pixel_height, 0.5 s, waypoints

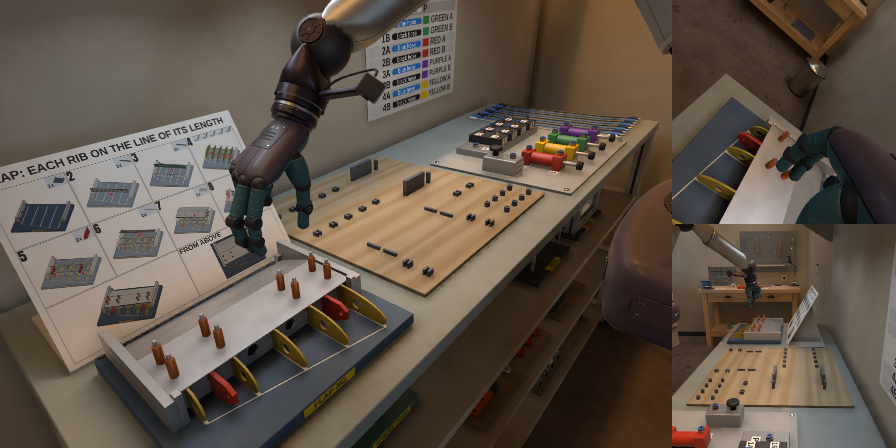R -88 259 495, 0 100 0, -68 0 -73, 63, tips 15 8 124, 24 86 126, 6 86 126, -10 40 66, -22 39 60. Base. Camera 444, -3 46 89, 100 7 0

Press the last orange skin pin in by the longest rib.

R352197210500500499533t501480498i500520499m500520499r500500500l500500500 B500500500
